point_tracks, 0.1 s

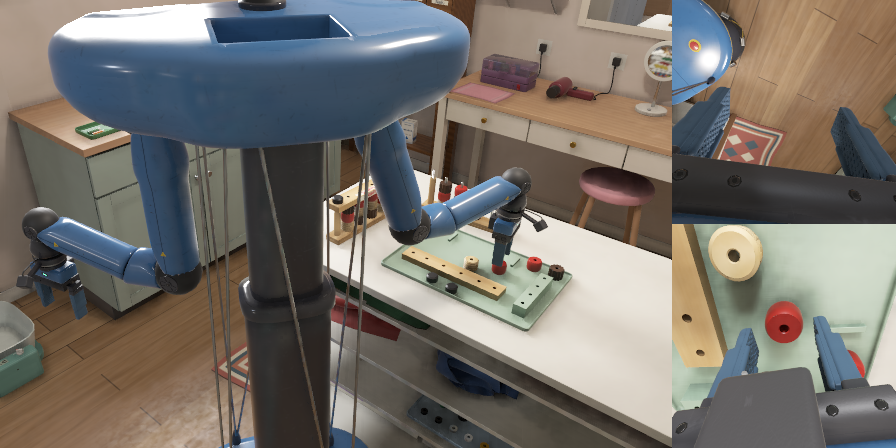R 449 85 1628, -2 86 52, 52 -43 74, 54. L -638 192 1407, -2 85 52, -90 -23 36, 94. Base. Camera 1768, 2 -85 -52
0: (507.8, 216.3, 1.566)
1: (495.9, 260.9, 1.601)
2: (504.4, 248.0, 1.655)
10: (51.3, 262.9, 1.344)
11: (45.3, 298.0, 1.427)
12: (81.4, 311.7, 1.386)
base: (0.000, 0.000, 0.000)

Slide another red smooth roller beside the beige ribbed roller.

0: (507.7, 217.0, 1.567)
1: (495.8, 261.5, 1.602)
2: (504.3, 248.7, 1.656)
10: (51.2, 263.0, 1.344)
11: (45.3, 298.1, 1.427)
12: (81.3, 311.8, 1.386)
